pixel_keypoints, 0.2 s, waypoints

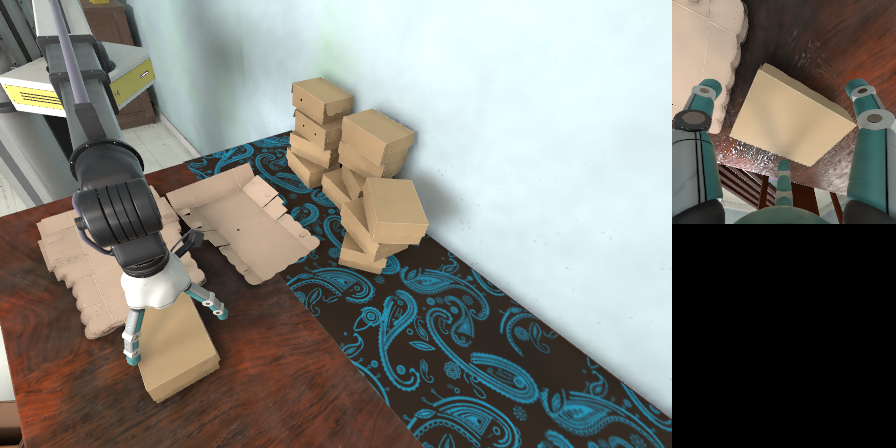R -284 159 554, -12 70 70, 59 62 -52, 142, tips 0 -82 147, 71 41 147, -71 41 147. Camera 616, 12 -71 -70

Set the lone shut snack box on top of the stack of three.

R310586475317596480346706476i500500500m500500500
